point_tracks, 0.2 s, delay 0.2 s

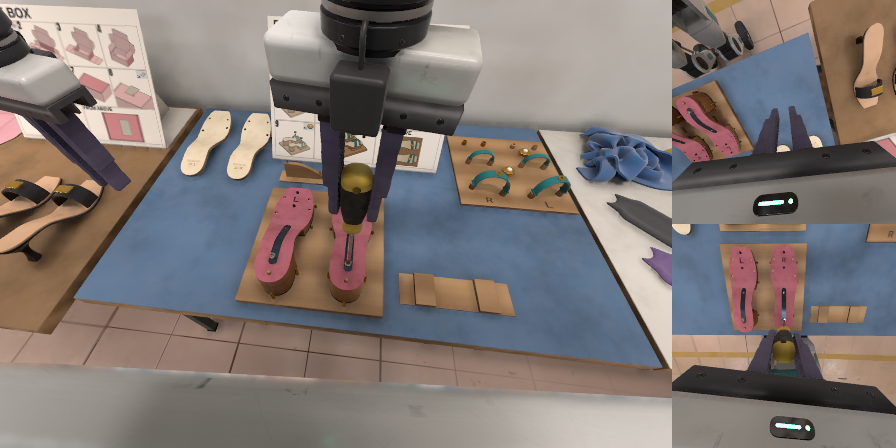R 21 -23 294, -1 57 82, 97 21 -14, 33. L -343 -70 395, 0 57 82, -95 -25 17, 19. Head 3 55. Camera 463, 0 -58 -82
0: (364.5, 101.2, 0.195)
1: (331.2, 198.2, 0.297)
2: (376.6, 207.7, 0.290)
10: (35.2, 101.3, 0.297)
11: (99.2, 174.0, 0.398)
12: (119.8, 179.7, 0.392)
head: (0.048, 0.958)

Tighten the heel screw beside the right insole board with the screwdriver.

0: (362.3, 102.6, 0.196)
1: (344.9, 200.9, 0.297)
2: (361.6, 206.1, 0.292)
10: (35.4, 101.4, 0.297)
11: (99.3, 174.0, 0.399)
12: (119.9, 179.7, 0.392)
